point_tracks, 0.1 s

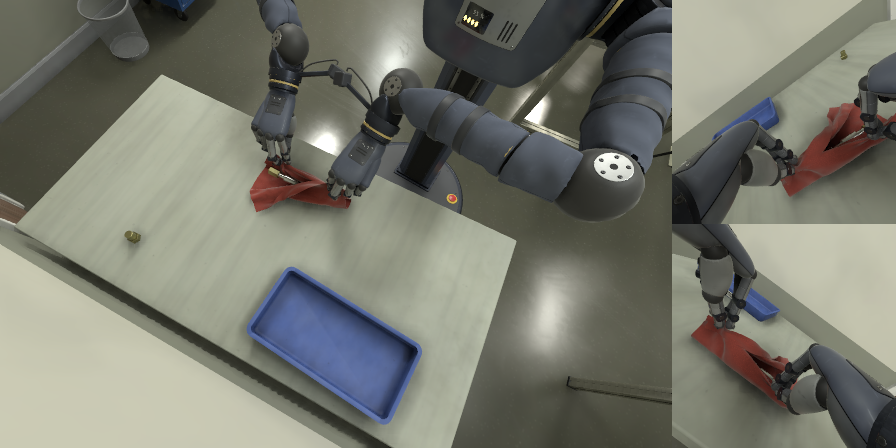R -115 -145 712, -4 63 78, -31 73 -61, 0, tips 15 44 123, 24 47 124, 6 54 125, -10 43 57, -22 42 52. L 1 -73 665, -22 43 88, 51 -71 48, 0, tips 16 -40 126, 27 -50 126, 7 -51 125, -10 -43 56, -22 -42 51. Camera 1536, 5 -36 -93
0: (277.8, 108.2, 0.619)
1: (285.0, 154.6, 0.718)
2: (281.3, 160.1, 0.706)
3: (0.015, 0.044, 0.123)
4: (0.024, 0.047, 0.124)
5: (0.006, 0.054, 0.125)
6: (-0.010, 0.043, 0.057)
7: (-0.022, 0.042, 0.052)
10: (350.6, 151.3, 0.559)
11: (337.8, 184.3, 0.669)
12: (332.9, 190.7, 0.660)
13: (0.016, -0.040, 0.126)
14: (0.027, -0.050, 0.126)
15: (0.007, -0.051, 0.125)
16: (-0.010, -0.043, 0.056)
17: (-0.022, -0.042, 0.051)

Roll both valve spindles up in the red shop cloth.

0: (276.0, 106.9, 0.609)
1: (284.4, 153.2, 0.710)
2: (280.7, 158.9, 0.698)
3: (0.017, 0.060, 0.116)
4: (0.021, 0.039, 0.121)
5: (0.006, 0.045, 0.121)
6: (-0.010, 0.044, 0.056)
7: (-0.021, 0.042, 0.052)
10: (350.7, 151.1, 0.559)
11: (337.9, 184.2, 0.669)
12: (333.0, 190.6, 0.660)
13: (0.017, -0.067, 0.115)
14: (0.020, -0.037, 0.120)
15: (0.005, -0.042, 0.120)
17: (-0.021, -0.042, 0.051)
